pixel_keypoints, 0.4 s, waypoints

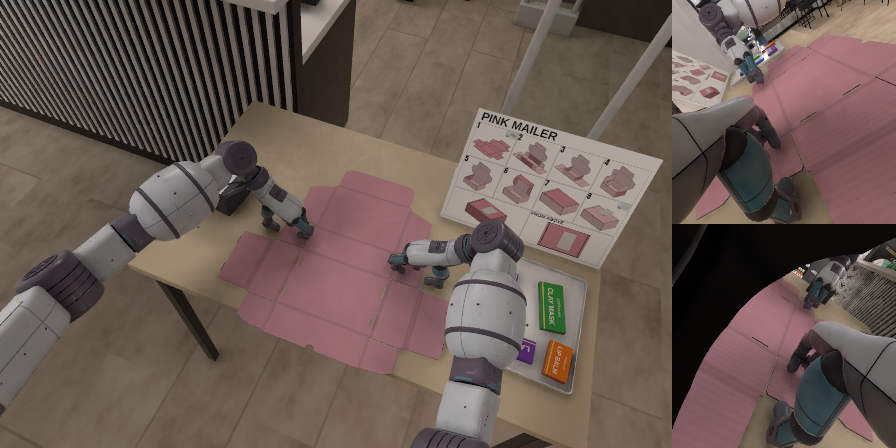R 195 132 1113, -12 53 84, -92 -37 11, 29, tips 24 24 133, 25 93 136, 9 54 93. L -124 23 1177, 5 59 81, -93 -27 25, 30, tips 24 -24 133, 24 -93 135, 8 -54 93. Base. Camera 993, 3 -56 -83

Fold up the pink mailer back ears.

R584537494582577494561564495t500500500i500500500m500500500 L451469489447507491467515489t500500499i500500500m500500501 B500500500
